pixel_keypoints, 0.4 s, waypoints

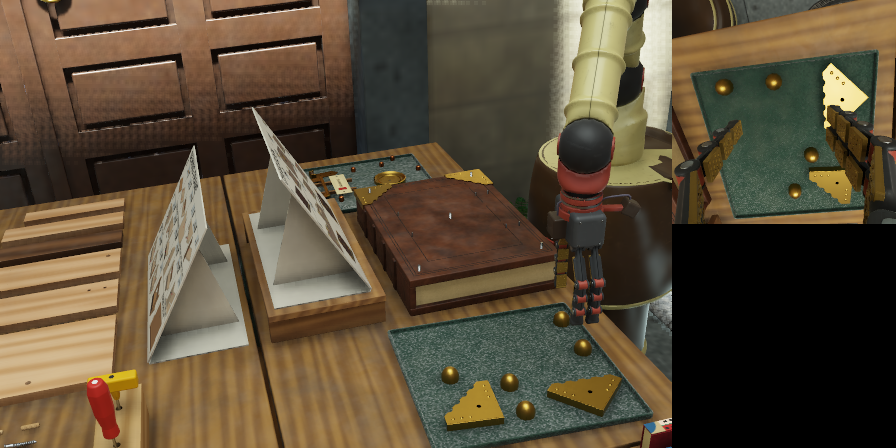R 400 125 1261, 8 88 48, 9 47 -88, 98. Base. Camera 1720, -7 -88 -46

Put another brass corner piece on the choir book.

R764604438740665442774732436 B500500500
